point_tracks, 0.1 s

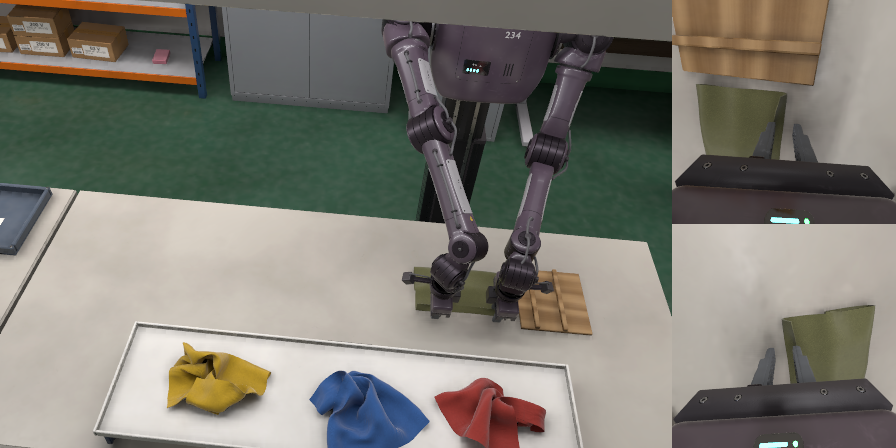R 256 218 1617, -1 53 85, 8 -84 53, 25. L 412 226 1612, -1 53 85, -9 84 -53, 25. Base. Camera 2130, 3 -69 -72
0: (441.8, 287.2, 1.515)
1: (434.4, 316.0, 1.605)
2: (434.4, 300.0, 1.629)
10: (507.2, 290.6, 1.511)
11: (496.2, 319.4, 1.600)
12: (495.3, 303.3, 1.624)
base: (0.000, 0.000, 0.000)

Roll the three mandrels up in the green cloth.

0: (441.0, 286.6, 1.516)
1: (433.7, 317.1, 1.602)
2: (433.7, 301.4, 1.628)
10: (507.6, 290.0, 1.509)
11: (496.7, 320.7, 1.594)
12: (495.6, 304.9, 1.620)
